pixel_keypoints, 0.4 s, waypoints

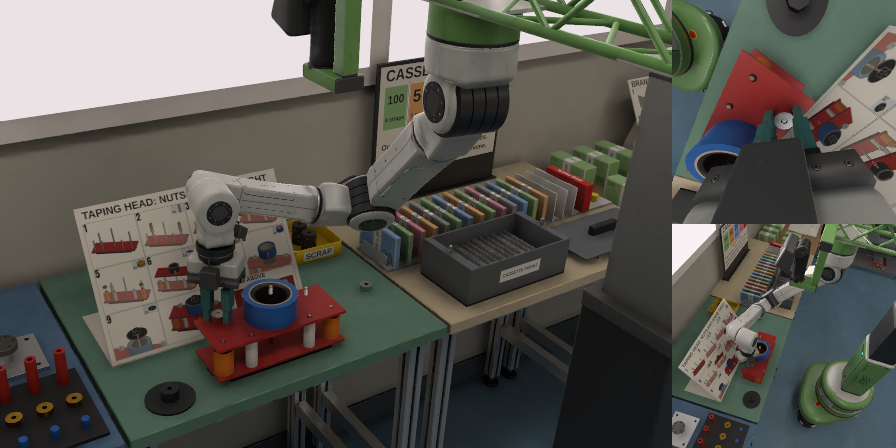R -219 166 1481, -3 89 45, -98 -12 16, 26. Base. Camera 931, 4 -89 -46

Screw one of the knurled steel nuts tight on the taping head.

R380547500396635497368626502 B500500500
